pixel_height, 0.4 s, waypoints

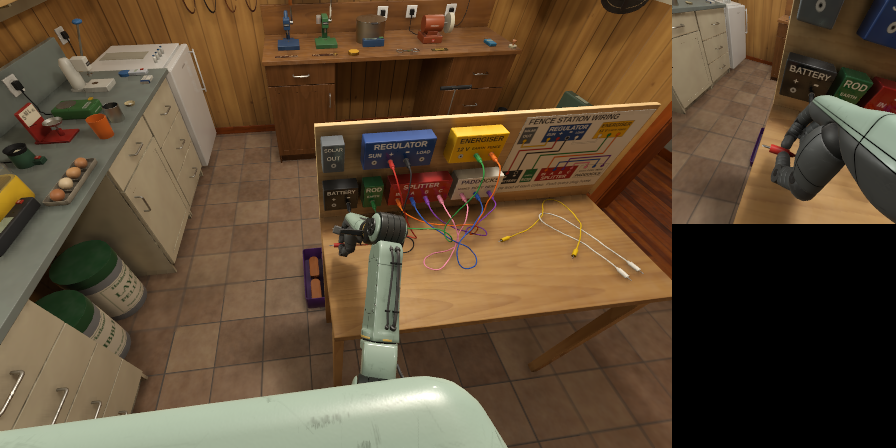R 16 710 549, -36 93 -3, 4 4 100, 0, tips 23 41 128, 25 67 131, 8 54 76, -13 52 67. Base. Head 83 48. Camera 804, 0 74 67, 100 0 0

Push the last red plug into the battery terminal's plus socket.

R338229112477547504500t501507497i501494497m500501499r500500500 B500500500
